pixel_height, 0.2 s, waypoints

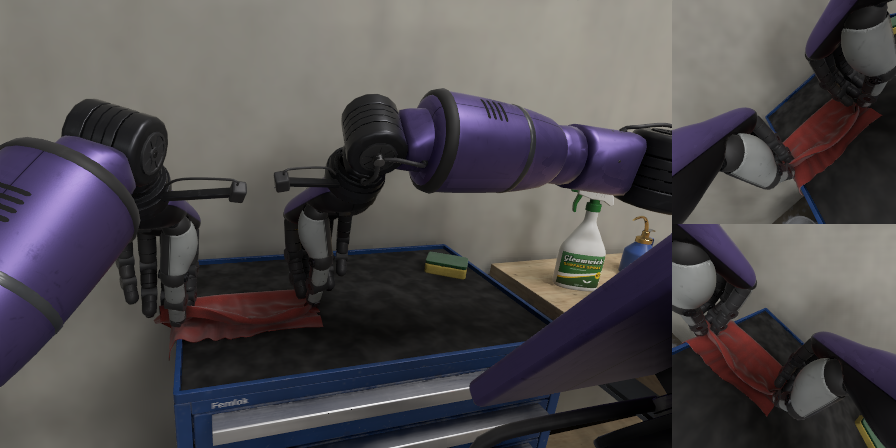R -27 377 731, 2 100 -1, -43 2 90, 7, tips 27 67 216, 37 99 218, 7 101 219, -22 103 213, -48 106 191. L -244 385 657, 0 100 0, 17 0 -99, 0, tips 26 -71 218, 38 -92 221, 7 -88 220, -22 -88 213, -48 -91 191. Camera 431, 2 32 95, 100 -5 0

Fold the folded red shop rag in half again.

R309288055500499501505t499495502i500503501m500501501r500500500 L178307046500500500500t503473490i498518494m501508496r500500500
